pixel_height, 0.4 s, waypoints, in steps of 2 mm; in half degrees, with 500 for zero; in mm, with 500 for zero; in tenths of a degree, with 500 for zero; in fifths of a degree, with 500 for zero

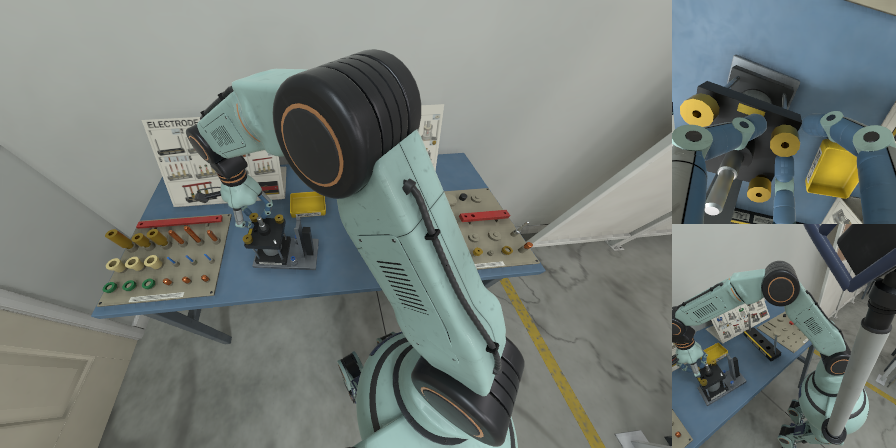R -236 510 390, 0 100 0, 18 0 98, 36, tips 0 -25 146, 22 13 146, -22 13 146. Base. Head -24 54. Camera 1520, 0 81 58, 100 0 0

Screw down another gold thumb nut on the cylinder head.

R253216505500445499501t500500500i501500501m500500500 B500500500
